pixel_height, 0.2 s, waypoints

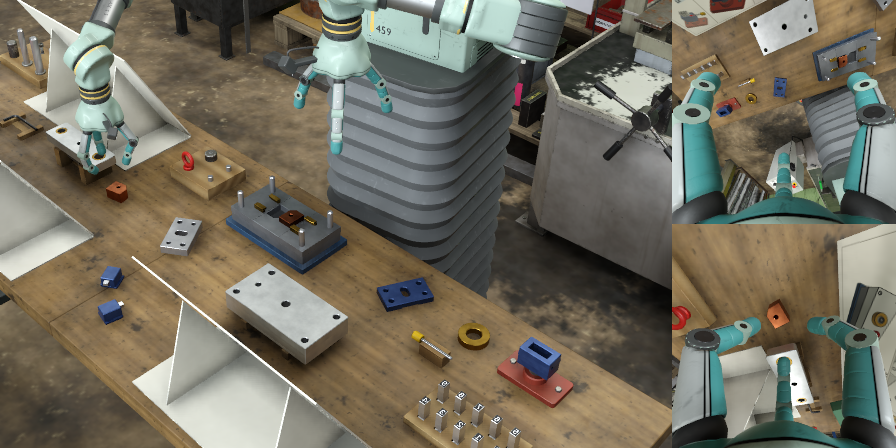R -472 1133 1614, 0 100 0, -100 0 3, 61, tips 0 -38 146, 33 19 146, -34 19 147. L 13 812 1277, 0 100 0, -82 0 57, 142, tips 0 82 147, 71 -41 147, -71 -41 147. Camera 1243, 0 63 78, 100 -1 0

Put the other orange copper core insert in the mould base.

R106158109500500500500t500500500i499499500m500500500 L340116430500500500500
